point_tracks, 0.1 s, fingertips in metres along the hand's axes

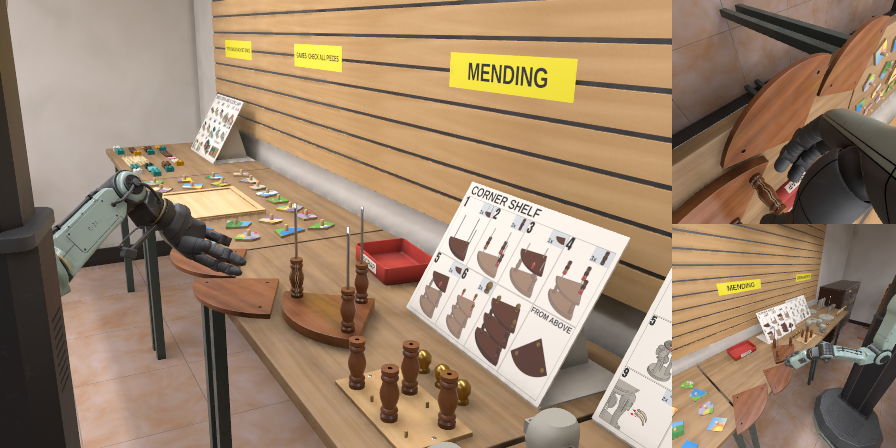R -205 77 1330, 93 38 1, -11 25 96, 49, tips 19 22 148, 31 90 150, 8 90 150, -13 49 80. Base. Camera 576, 0 -96 -29
0: (179.2, 238.9, 1.328)
1: (233.5, 257.8, 1.297)
2: (234.7, 264.3, 1.363)
3 thumb: (0.019, 0.022, 0.148)
4 index: (0.031, 0.090, 0.150)
5 middle: (0.008, 0.090, 0.150)
6 ring: (-0.013, 0.049, 0.080)
base: (0.000, 0.000, 0.000)

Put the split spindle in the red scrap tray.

0: (184.8, 232.3, 1.329)
1: (235.3, 258.3, 1.293)
2: (238.6, 261.3, 1.361)
3 thumb: (0.020, 0.022, 0.148)
6 ring: (-0.013, 0.048, 0.079)
